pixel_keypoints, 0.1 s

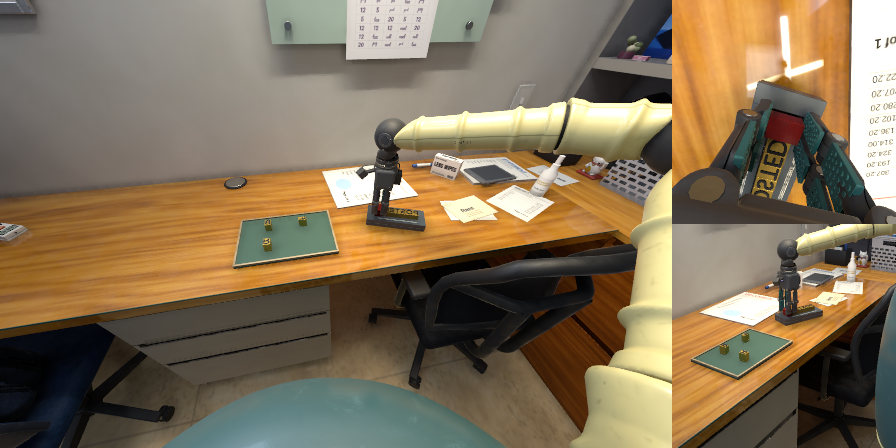R 145 -61 745, 0 74 67, 19 -66 73, 35. Camera 511, 0 -74 -67

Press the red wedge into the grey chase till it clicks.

R548427507542477524543472490
